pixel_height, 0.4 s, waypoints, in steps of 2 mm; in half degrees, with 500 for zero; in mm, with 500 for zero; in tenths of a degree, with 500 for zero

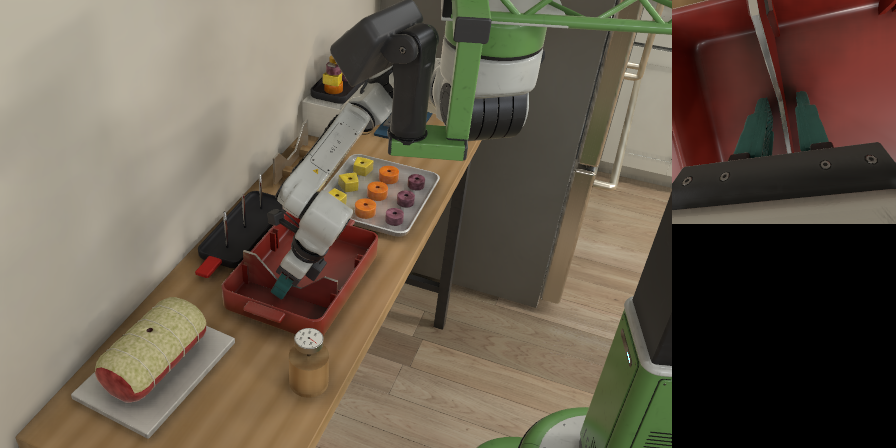R -84 999 1101, -38 91 18, 42 0 91, 28. Base. Camera 1903, 1 61 79, 100 -2 0

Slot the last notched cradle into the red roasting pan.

R282258484500504500500 B500500500
